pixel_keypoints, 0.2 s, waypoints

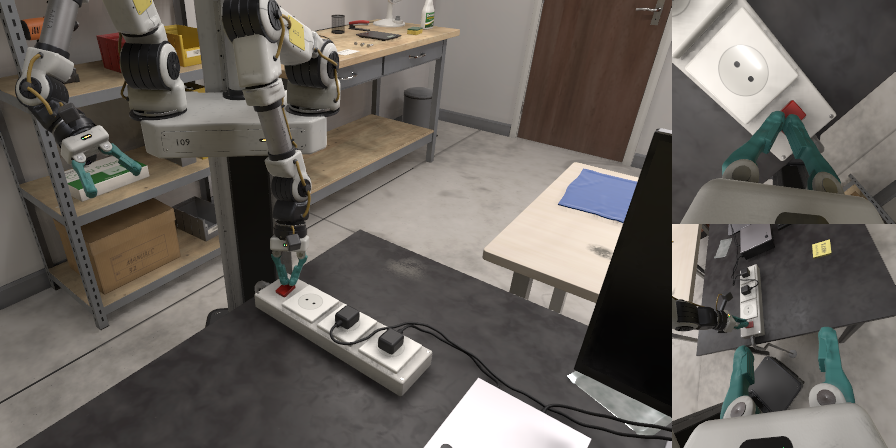R -384 -78 864, 64 77 -2, -60 49 -63, 72. L -98 114 1040, -5 98 18, -99 -6 10, 0. Camera 688, 1 -86 -50

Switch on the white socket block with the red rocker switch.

R235352500301415500254449500 L455502505448586505457587505
